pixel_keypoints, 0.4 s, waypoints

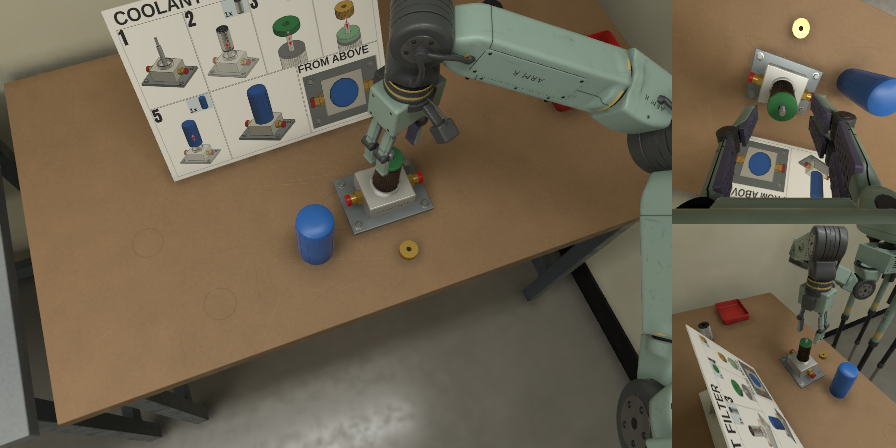R 87 -114 815, -1 40 92, -79 56 -26, 58. Base. Camera 883, 1 -39 -92

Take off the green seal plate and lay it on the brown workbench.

R564325542574373536535414537 B500500500
